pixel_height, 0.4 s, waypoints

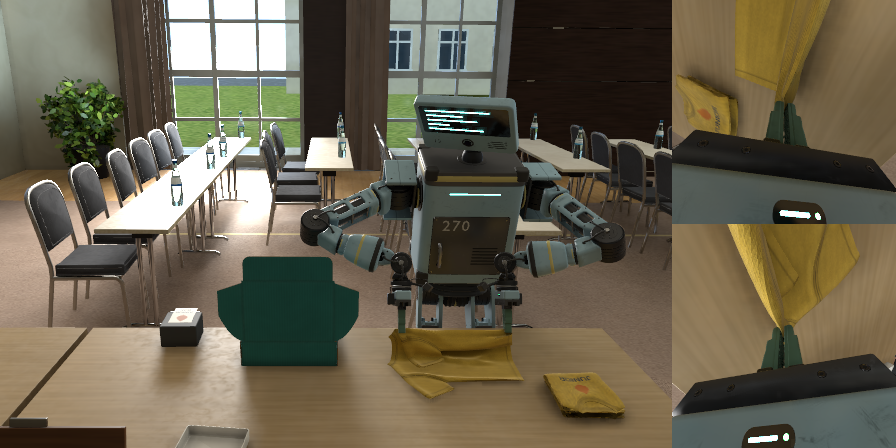R 213 844 1661, 0 92 -40, 1 -40 -92, 4. L 550 845 1670, 0 92 -39, -1 39 92, 4. Base. Camera 941, 0 29 96, 100 -1 0

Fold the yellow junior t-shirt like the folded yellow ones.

R399334059496500500496 L502333059495500500496 B500500500
